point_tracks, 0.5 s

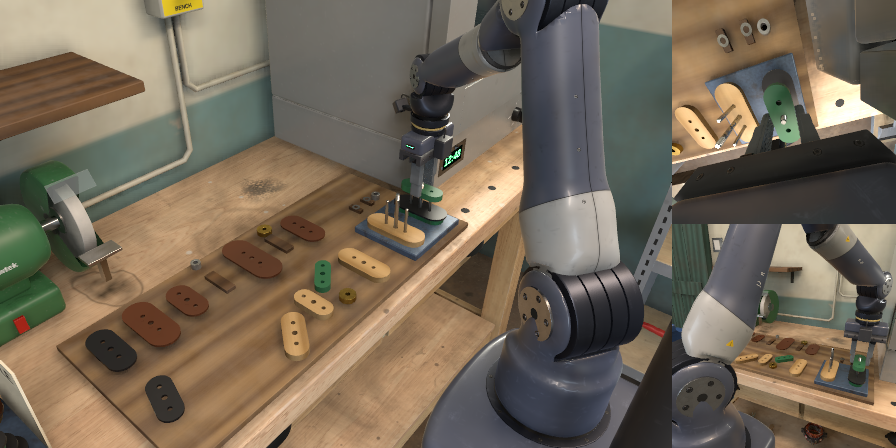R 168 -75 1080, 0 82 58, 65 -44 62, 33. Base. Camera 1536, 0 -82 -58
0: (427.4, 128.3, 1.011)
1: (413.7, 190.1, 1.064)
2: (428.7, 179.3, 1.097)
base: (0.000, 0.000, 0.000)

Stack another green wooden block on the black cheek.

0: (426.0, 144.6, 1.030)
1: (410.6, 205.9, 1.079)
2: (429.3, 191.9, 1.120)
